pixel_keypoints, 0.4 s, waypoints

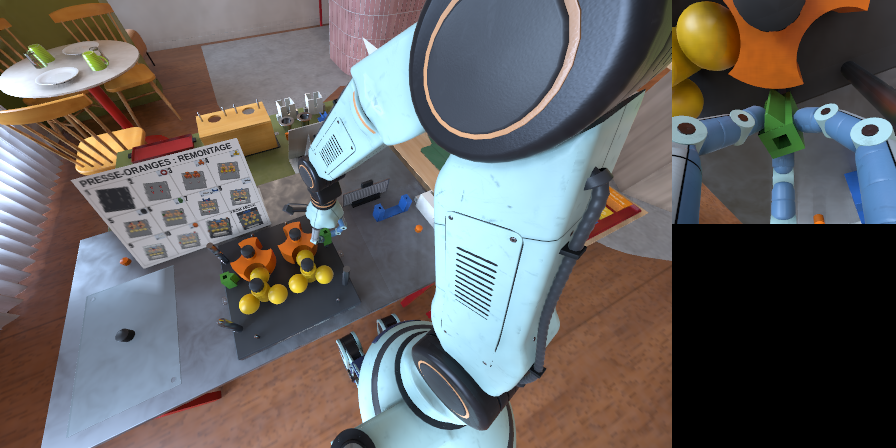R -30 26 655, -1 54 84, 49 -73 47, 23, tips 0 -22 145, 16 8 144, -17 9 145. Base. Camera 1489, 0 -53 -85

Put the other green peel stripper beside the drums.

R487477508486518512491508501t499509496i496496498m509492495 B500500500
